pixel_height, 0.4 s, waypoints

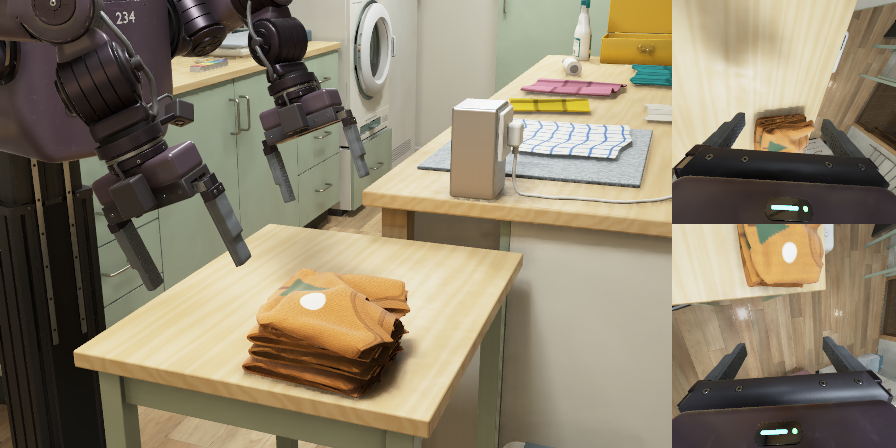R -152 310 824, 39 92 -2, 85 -37 -38, 110. L -20 310 1156, 30 92 -26, 88 -37 -29, 110. Base. Camera 494, 0 31 95, 100 1 0

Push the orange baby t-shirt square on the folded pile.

done
